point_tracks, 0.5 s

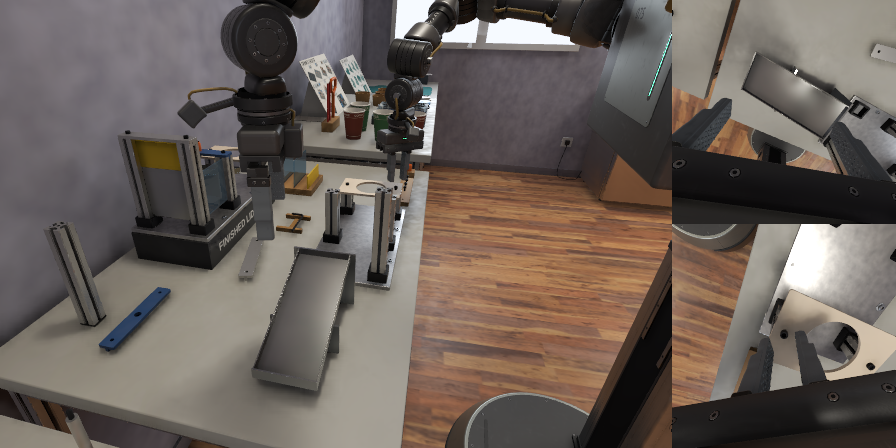R 160 -126 1023, -1 88 47, -92 17 -34, 26. L -87 -20 533, 0 88 47, -1 -47 88, 110. Base. Camera 1301, 1 -88 -47
0: (400.0, 129.2, 0.967)
1: (403.7, 173.7, 1.031)
2: (388.4, 176.0, 1.015)
10: (263.8, 119.2, 0.477)
11: (277.1, 189.2, 0.591)
12: (263.9, 231.3, 0.476)
base: (0.000, 0.000, 0.000)

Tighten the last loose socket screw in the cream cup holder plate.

0: (400.0, 129.9, 0.968)
1: (403.3, 174.0, 1.034)
2: (388.7, 176.8, 1.016)
10: (263.8, 119.4, 0.477)
11: (277.1, 189.3, 0.590)
12: (263.9, 231.5, 0.476)
